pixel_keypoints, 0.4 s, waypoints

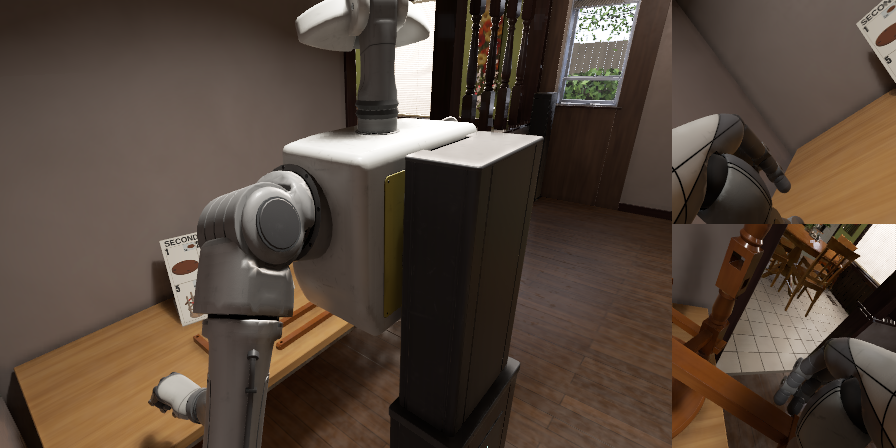R 369 -183 1551, 1 93 38, -6 -37 93, 43, tips 14 21 134, 25 81 135, 6 80 136, -12 82 132. L -377 413 888, -47 67 58, 74 65 -15, 13, tips 15 -30 134, 17 -72 135, 7 -47 80, -11 -43 71. Base. Camera 1411, -4 -92 -39

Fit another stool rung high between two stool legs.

R607387488606436485601429492t500500500i500500500m500500500 L348734500t500500500i500500500m500500500r500500499 B500500500
